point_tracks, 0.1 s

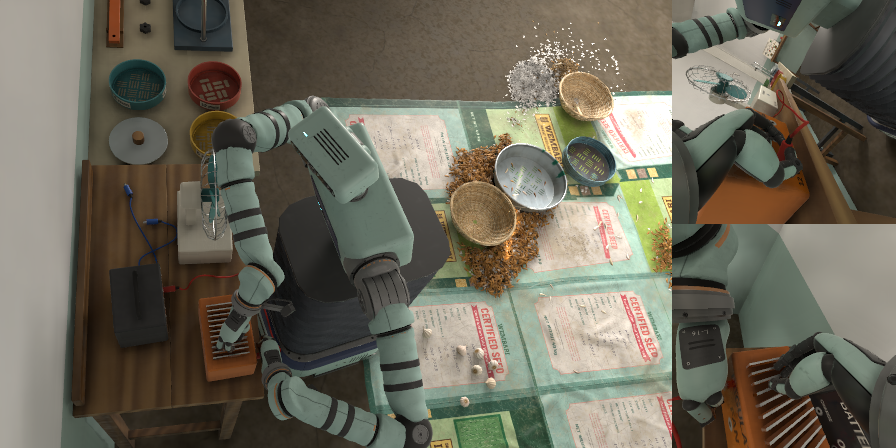R -221 258 1351, -10 46 88, -65 64 -41, 11, tips 13 30 104, 18 54 107, 3 52 106. L -176 305 1443, -44 23 87, 14 97 -19, 1, tips 19 -29 89, 15 -48 91, 6 -38 53. Base. Camera 1469, 20 -45 -87
0: (231.7, 322.7, 1.245)
1: (239.6, 335.2, 1.357)
2: (229.3, 345.3, 1.345)
3: (0.013, 0.030, 0.104)
4: (0.018, 0.054, 0.107)
5: (0.003, 0.052, 0.106)
10: (278.4, 350.1, 1.339)
11: (260.8, 357.3, 1.441)
12: (259.7, 348.2, 1.445)
13: (0.019, -0.029, 0.089)
14: (0.015, -0.048, 0.091)
15: (0.006, -0.038, 0.053)
base: (0.000, 0.000, 0.000)

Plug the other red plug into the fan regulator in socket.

0: (231.4, 326.4, 1.257)
1: (241.3, 336.4, 1.371)
2: (228.9, 348.9, 1.356)
3: (0.012, 0.029, 0.105)
4: (0.018, 0.058, 0.108)
5: (0.003, 0.062, 0.110)
10: (274.2, 352.1, 1.337)
11: (256.9, 358.8, 1.440)
12: (255.9, 350.2, 1.443)
13: (0.018, -0.050, 0.076)
14: (0.020, -0.028, 0.076)
15: (0.005, -0.038, 0.053)
